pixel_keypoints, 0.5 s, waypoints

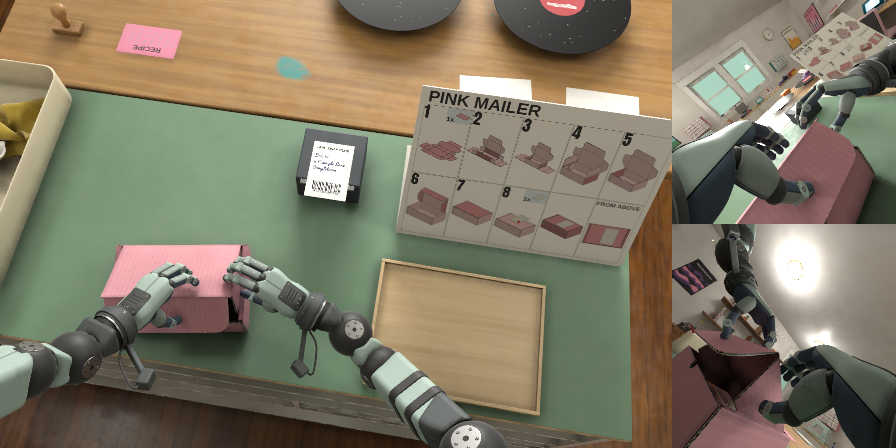R -161 100 1026, -81 -14 57, -37 -63 -68, 39, tips 13 13 104, 18 65 105, 3 65 105, -11 66 102. L -242 120 990, 34 16 93, -37 93 -3, 52, tips 14 -6 104, 17 -71 106, 3 -71 106, -11 -71 102. Base. Camera 1100, 1 -38 -92

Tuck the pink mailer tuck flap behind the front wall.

R458611500411605502392572499t500500500i500500500m500499500 L301609507341638509356580505t497498501i500500500m500501500r500500500 B499500500
